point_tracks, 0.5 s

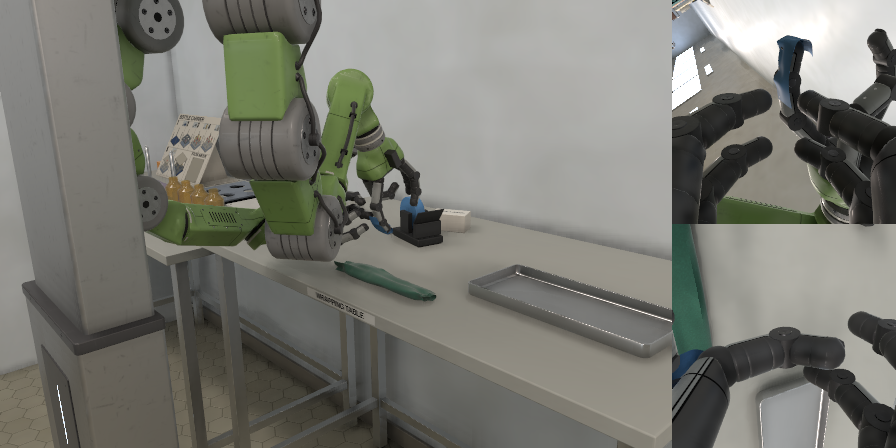R 125 -37 1204, 40 76 51, 67 -62 39, 12, tips 18 22 112, 18 49 147, -18 21 146, -18 -61 146. L 46 -17 1160, 84 -10 -54, 33 -68 65, 16, tips 18 16 146, 18 -16 147, -18 -16 147, -18 16 146. Base. Camera 1321, -4 -96 -27
0: (375.9, 154.8, 1.142)
1: (393.2, 209.3, 1.198)
2: (403.3, 199.5, 1.210)
3: (0.018, 0.022, 0.112)
4: (0.018, 0.049, 0.147)
5: (-0.018, 0.021, 0.146)
6: (-0.018, -0.061, 0.146)
10: (307.7, 220.6, 1.224)
11: (361.9, 207.6, 1.172)
12: (356.1, 220.3, 1.148)
13: (0.018, 0.016, 0.146)
14: (0.018, -0.016, 0.147)
15: (-0.018, -0.016, 0.147)
16: (-0.018, 0.016, 0.146)
base: (0.000, 0.000, 0.000)

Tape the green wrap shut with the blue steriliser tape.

0: (375.9, 154.8, 1.142)
1: (393.1, 209.4, 1.198)
2: (403.4, 199.4, 1.210)
3: (0.018, 0.021, 0.110)
4: (0.018, 0.050, 0.146)
6: (-0.018, -0.060, 0.146)
10: (309.9, 220.1, 1.220)
11: (364.5, 207.1, 1.167)
12: (358.7, 219.8, 1.144)
13: (0.018, 0.016, 0.147)
16: (-0.018, 0.015, 0.147)
